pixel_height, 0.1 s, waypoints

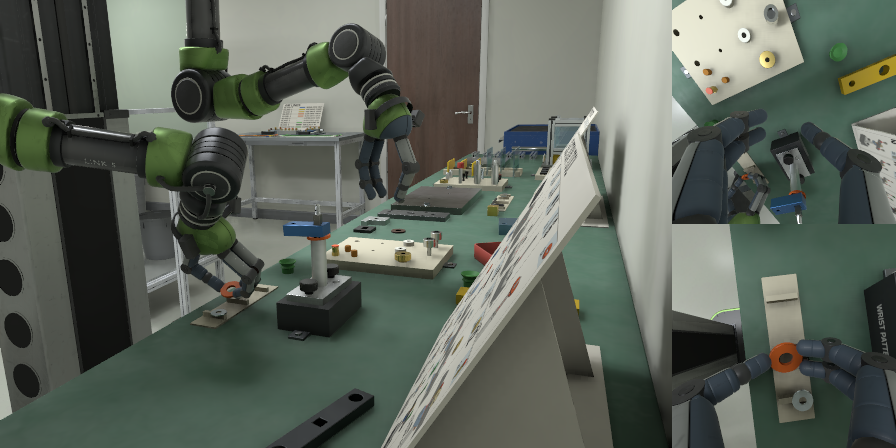R -170 289 802, 22 92 33, 90 -5 -44, 25, tips 0 -21 129, 12 21 131, -12 22 131. L 81 152 882, 0 100 0, 60 0 -80, 37, tips 0 27 145, 12 -26 146, -12 -27 147. Base. Camera 313, -1 23 97, 100 3 0

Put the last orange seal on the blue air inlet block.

R231288028500500500496t500502499i500498499m500499499 L387190162500500500501t500501500i500500500m500500500 B500499500
